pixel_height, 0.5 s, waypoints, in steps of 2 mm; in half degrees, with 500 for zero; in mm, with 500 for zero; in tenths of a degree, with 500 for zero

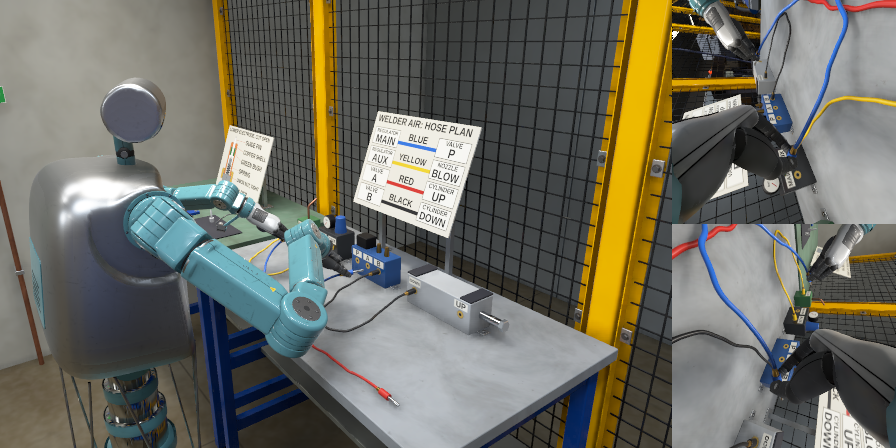R 12 579 1254, 68 71 19, -27 0 96, 2, tips 15 35 124, 16 59 125, 7 45 62. L -174 582 1518, 43 71 56, -79 0 61, 0, tips 14 -36 124, 17 -58 125, 7 -45 63. Base. Camera 1534, -1 34 94, 100 2 0

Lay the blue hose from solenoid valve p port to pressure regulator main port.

R337257471500471500498t502518494i503483493m500500501 L295236470500527500499t502493498i500507498m500500499 B500499500
